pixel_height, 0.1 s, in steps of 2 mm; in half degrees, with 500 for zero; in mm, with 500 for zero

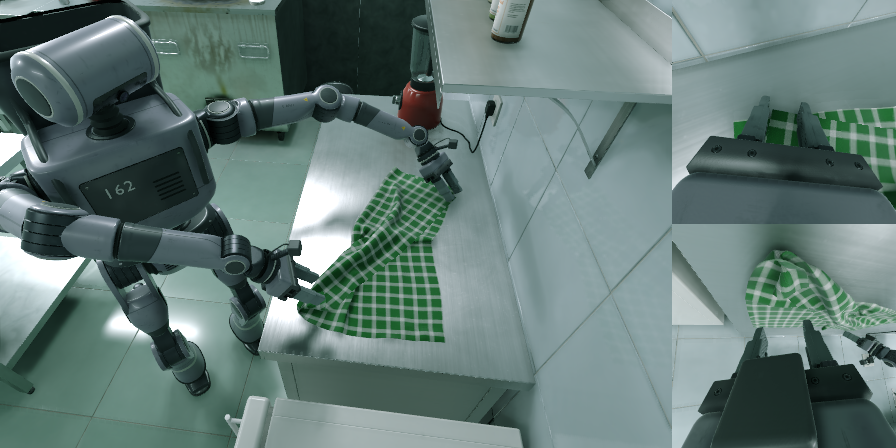R -54 709 478, 69 71 11, -23 8 97, 52. L 356 778 872, 57 64 -51, -65 -3 -76, 40. Camera 1704, -1 72 69, 100 1 0

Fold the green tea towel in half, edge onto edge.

R320291488509509498500 L452193462498501499500
